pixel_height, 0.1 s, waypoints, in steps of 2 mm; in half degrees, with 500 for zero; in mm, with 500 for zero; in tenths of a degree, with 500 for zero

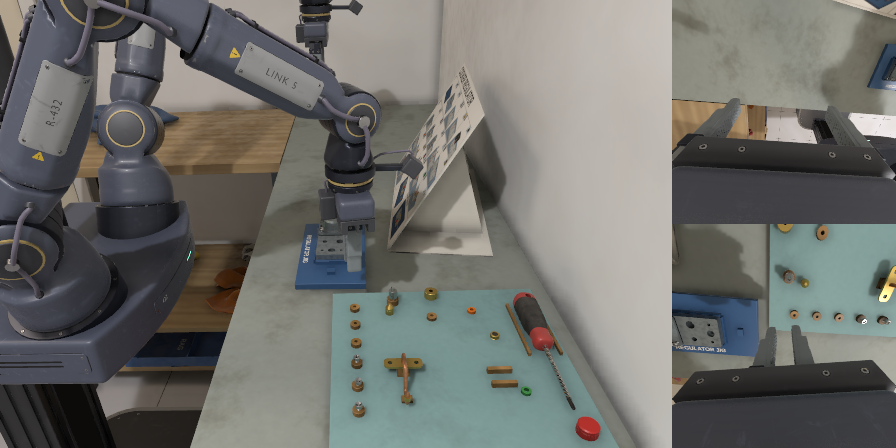R 10 408 651, 0 100 0, 14 0 -99, 19. L -48 249 1178, 0 100 0, -2 0 -100, 110. Base. Camera 1350, -2 47 88, 100 4 0

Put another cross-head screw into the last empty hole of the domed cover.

R353269471500509500500 L318076551500500500500 B500500500
